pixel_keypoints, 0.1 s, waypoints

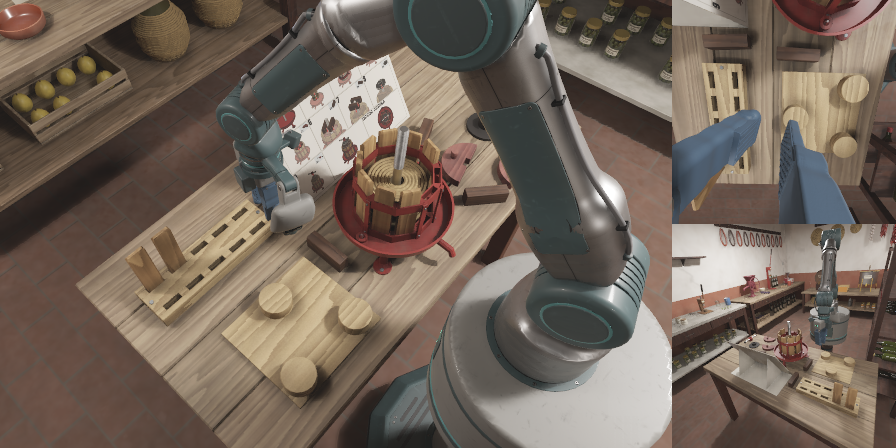R -117 -25 935, 2 55 84, 55 69 -47, 26. Base. Camera 1029, -1 -55 -83

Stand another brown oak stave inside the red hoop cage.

R397419511402469509415494510 B500501500
